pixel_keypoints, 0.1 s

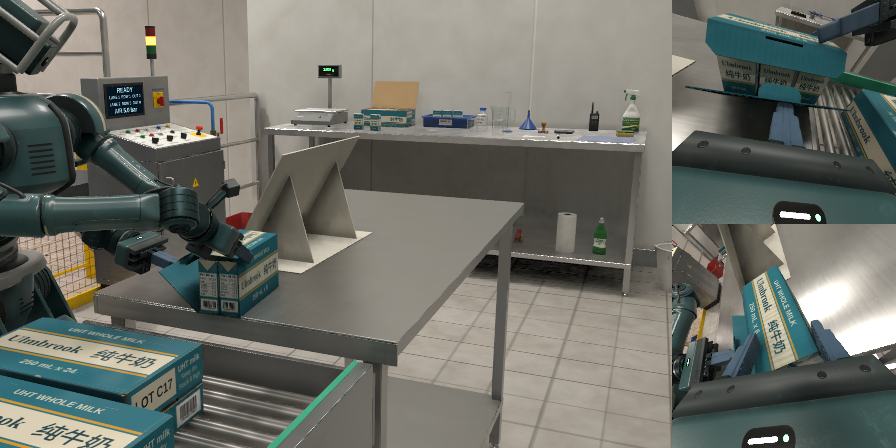R -199 46 1338, 25 33 91, 86 36 -37, 73. L -314 88 1446, 89 35 -30, -38 21 -90, 0. Base. Camera 471, 0 -97 -23

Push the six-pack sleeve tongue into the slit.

R366504500374521500413549500 L297532500341567498348561502 B500500500
